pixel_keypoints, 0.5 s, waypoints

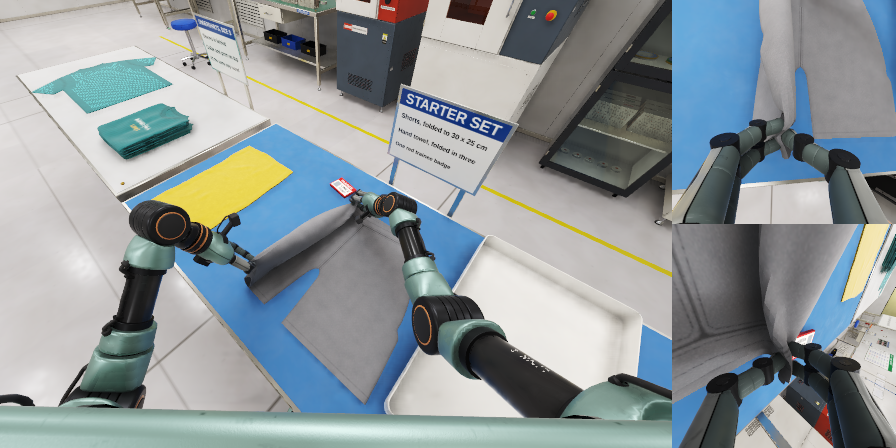R 78 -71 885, -38 -12 92, -58 -74 -34, 0, tips 0 -7 142, 12 11 146, -12 10 146. L -214 99 625, 37 44 82, 72 42 -55, 0, tips 0 5 142, 12 -7 145, -12 -9 145. Base. Head 1 51. Camera 714, 0 -62 -78

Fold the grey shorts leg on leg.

R540471498523471497520467500t500514493i500484493m500486493 L377532497417561498412555498t500486493i500513494m500515493 B422405501
